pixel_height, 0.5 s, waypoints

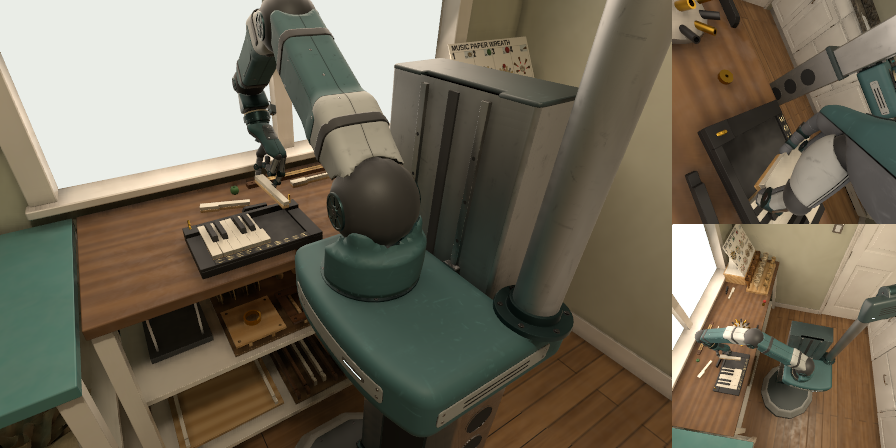R -178 443 915, -28 96 -6, 72 17 -67, 32, tips 15 14 124, 15 77 125, 6 45 63. Base. Camera 574, 0 54 84, 100 0 0

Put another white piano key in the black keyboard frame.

R267181132511450530485t501512499i501487498m500500500 B500500500
